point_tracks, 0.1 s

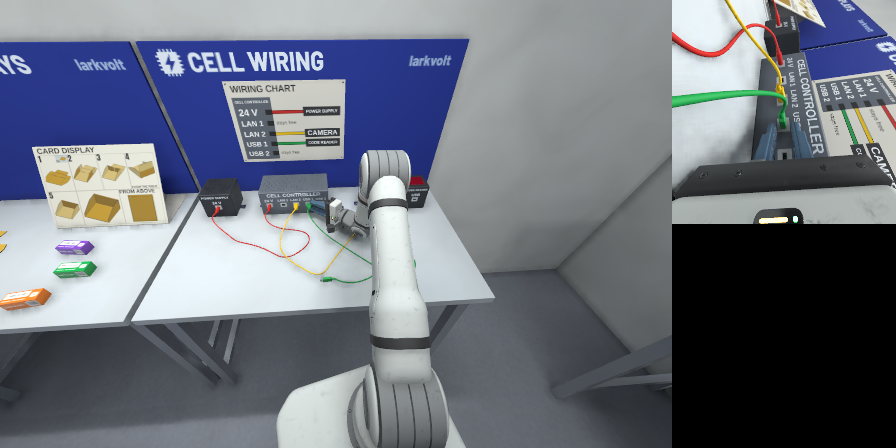R -87 -72 962, -82 -34 46, -2 -78 -62, 21. Base. Head -16 43. Camera 654, 0 -73 -68
0: (338.0, 214.8, 0.907)
1: (313.3, 209.1, 0.975)
2: (312.6, 200.6, 0.949)
base: (0.000, 0.000, 0.000)
head: (-0.287, 0.746)

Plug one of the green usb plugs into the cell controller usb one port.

0: (344.1, 212.8, 0.878)
1: (318.7, 208.4, 0.949)
2: (317.4, 199.7, 0.924)
head: (-0.285, 0.746)
